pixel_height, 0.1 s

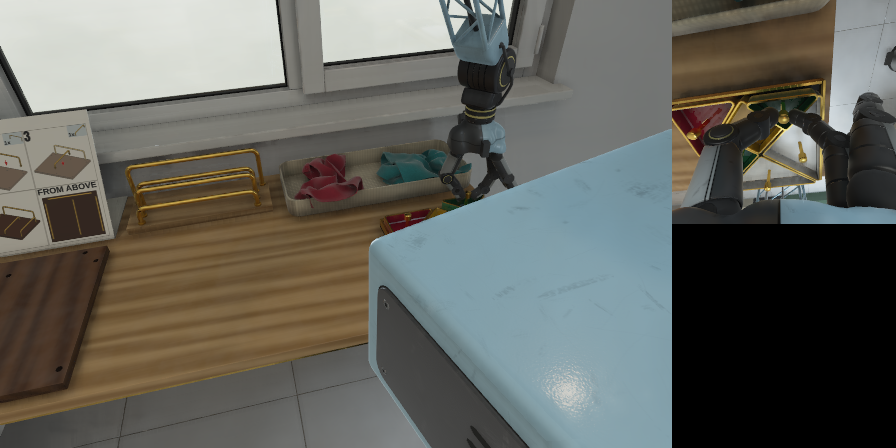R 280 534 823, 2 100 0, 100 -2 4, 9, tips 0 -18 175, 30 103 173, 0 14 177, -30 105 172. Camera 611, -3 60 80, 100 4 0

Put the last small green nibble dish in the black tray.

R468192074500500500491t500517493i500505497m500473487r500503498
